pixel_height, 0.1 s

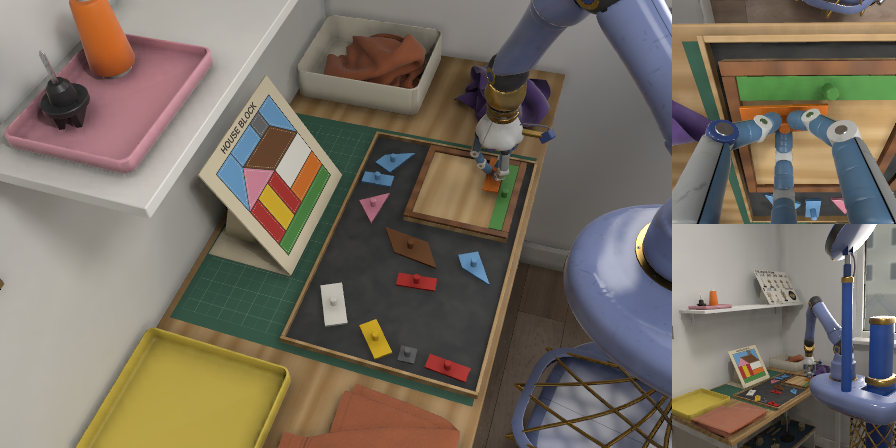R 240 1042 984, 0 100 0, -77 0 -63, 7, tips 0 -11 146, 11 6 146, -9 5 146. Base. Camera 1092, -6 77 64, 100 8 0

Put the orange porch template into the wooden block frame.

R494168048500504500493t500511494i483491490m515493491 B500500500
